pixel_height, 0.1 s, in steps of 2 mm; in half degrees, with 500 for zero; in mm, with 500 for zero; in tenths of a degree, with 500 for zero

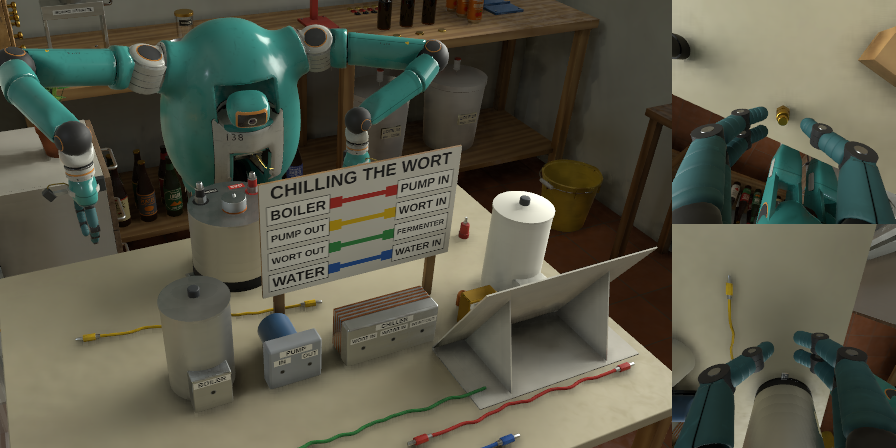R -524 904 1325, 0 100 0, -49 0 87, 21, tips 0 -20 146, 12 19 147, -12 18 146. L 78 1034 1719, 0 100 0, -64 0 -77, 36, tips 0 27 145, 12 -26 146, -12 -26 146. Base. Camera 1877, 1 55 84, 100 -2 0

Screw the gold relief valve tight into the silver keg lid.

R091232486500500500501t500500500i500500500m500500500 L352202410500500500501t500500500i500500500m500500500 B500500500
